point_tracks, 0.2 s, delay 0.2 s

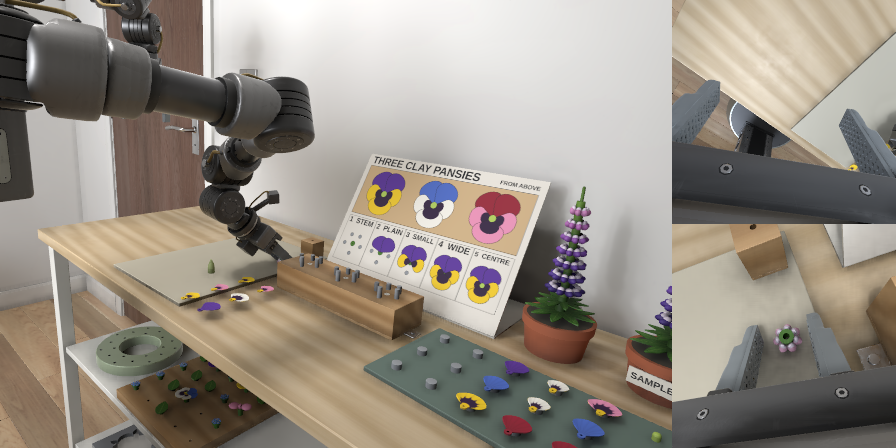R -125 76 1116, 51 57 64, 65 23 -72, 41. L -485 -276 1228, -6 96 26, 96 12 -23, 110. Base. Camera 399, 6 -96 -26
0: (248.4, 227.0, 1.039)
1: (273.8, 252.3, 1.138)
2: (288.9, 259.8, 1.094)
10: (142.3, 65.3, 1.197)
11: (166.9, 116.6, 1.213)
12: (122.3, 112.9, 1.243)
base: (0.000, 0.000, 0.000)

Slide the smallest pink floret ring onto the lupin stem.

0: (248.6, 227.0, 1.039)
1: (276.5, 253.7, 1.130)
2: (286.1, 258.5, 1.102)
10: (142.4, 65.3, 1.196)
11: (166.9, 116.6, 1.213)
12: (122.3, 112.9, 1.243)
